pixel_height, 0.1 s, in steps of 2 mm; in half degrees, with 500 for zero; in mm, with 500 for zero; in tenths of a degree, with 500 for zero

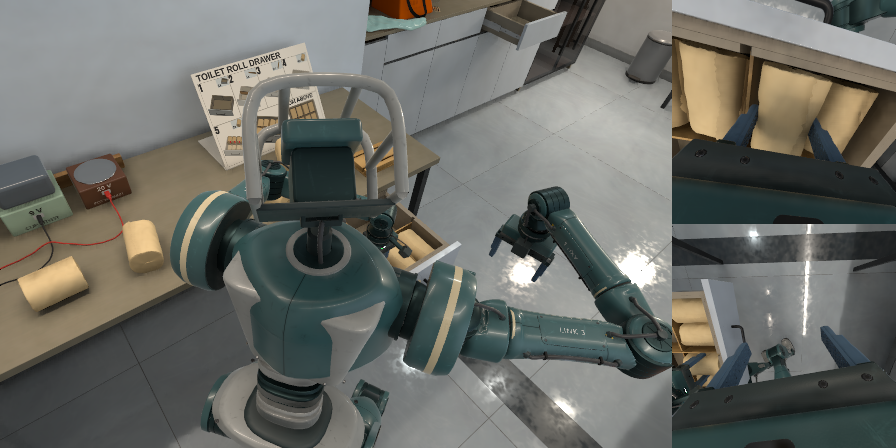R 478 785 647, 5 100 6, 76 0 -65, 98. L 171 975 769, -1 100 0, -79 -1 -61, 67. Base. Camera 1727, 5 72 69, 100 -7 0

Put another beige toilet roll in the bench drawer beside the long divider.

L371267371500500500498
